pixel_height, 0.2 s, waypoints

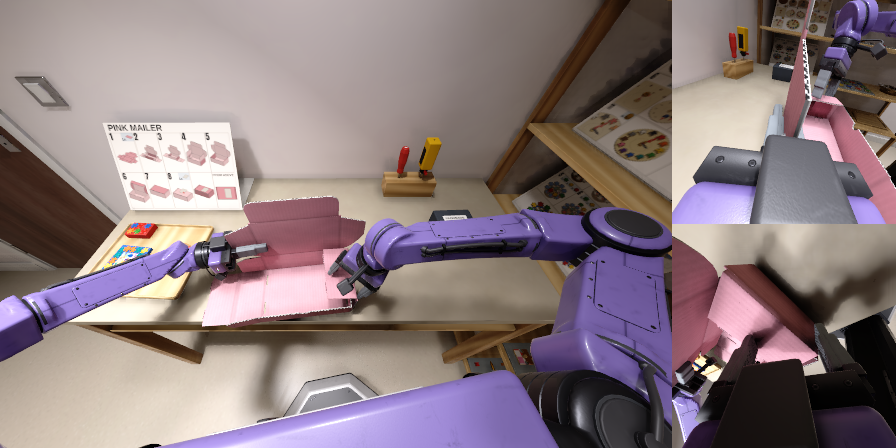R 29 531 256, -34 93 10, 78 34 -52, 84. L -194 488 337, 98 2 22, 22 3 -98, 7. Base. Camera 617, 0 77 64, 100 0 0

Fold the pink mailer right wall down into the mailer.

R347283086497499502499 L262245124499499500494
